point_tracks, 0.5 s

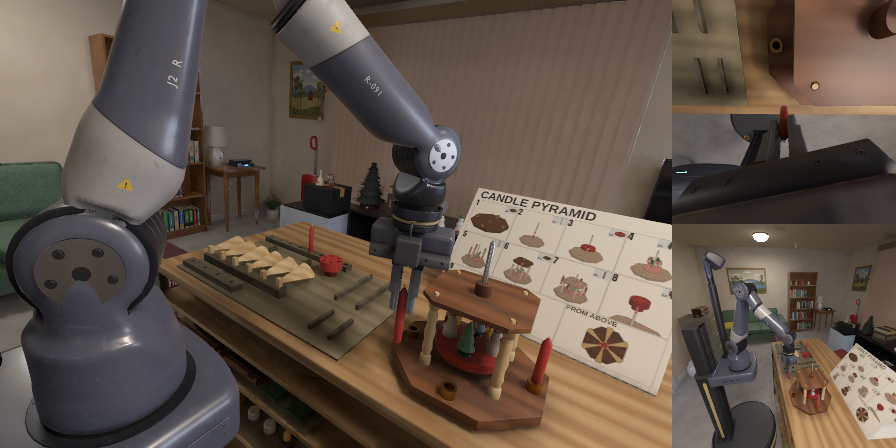R 101 118 510, -8 95 30, 94 17 -31, 13. Base. Camera 1287, 7 -95 -30
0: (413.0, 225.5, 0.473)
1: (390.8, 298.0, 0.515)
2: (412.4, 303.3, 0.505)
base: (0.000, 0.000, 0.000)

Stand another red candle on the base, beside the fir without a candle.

0: (474.2, 252.3, 0.435)
1: (446.7, 328.7, 0.476)
2: (468.3, 334.5, 0.466)
